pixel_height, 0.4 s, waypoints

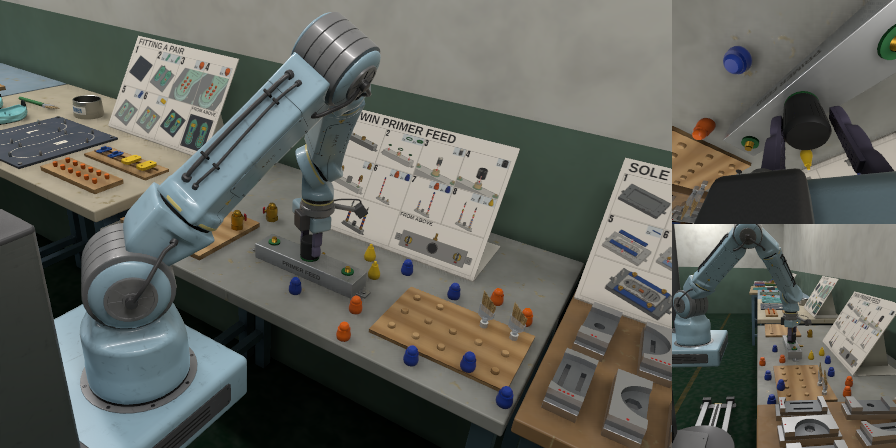R -2 596 995, 1 100 0, -46 0 89, 46. Base. Camera 662, 3 47 88, 100 -7 0

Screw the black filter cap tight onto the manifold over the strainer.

R314248066500500500497 B500500500
